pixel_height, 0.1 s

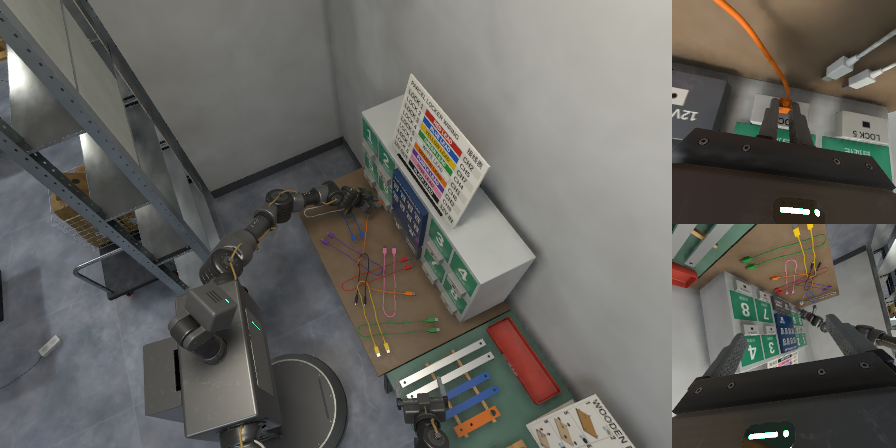R 113 1324 204, -3 57 82, -100 0 -4, 110. L 28 1582 1001, 62 73 29, -41 -1 91, 15. Base. Camera 1643, -9 86 49, 100 10 0

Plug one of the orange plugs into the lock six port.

R418382319 L376203060499500499485 B500500500
